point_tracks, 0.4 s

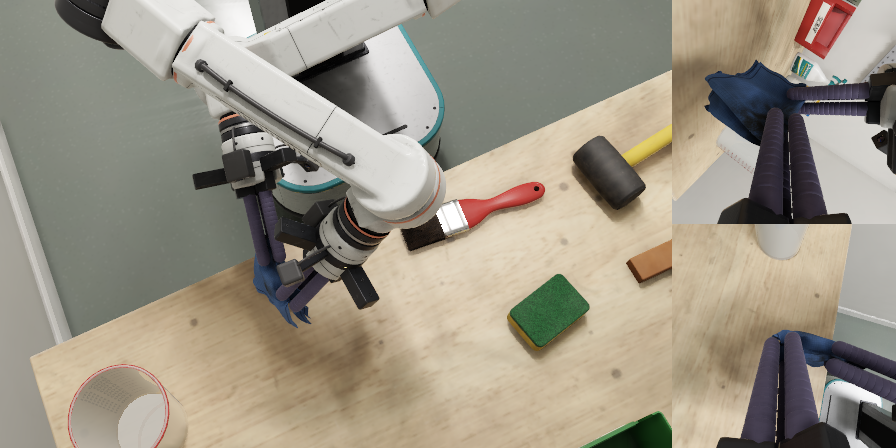R -55 91 970, -50 56 66, -86 -29 -41, 9. L -82 40 989, 23 97 -6, 65 -20 -74, 9. Camera 1958, -5 -36 -93
0: (339.3, 243.7, 0.891)
1: (301.7, 297.4, 0.976)
2: (281.5, 291.7, 0.964)
10: (251.5, 164.8, 0.996)
11: (278.8, 252.2, 0.978)
12: (265.7, 256.0, 0.999)

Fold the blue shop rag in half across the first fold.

0: (337.3, 247.9, 0.900)
1: (294.6, 301.6, 0.980)
2: (278.0, 296.3, 0.970)
10: (247.3, 169.7, 1.002)
11: (271.3, 257.5, 0.986)
12: (261.9, 260.1, 1.000)
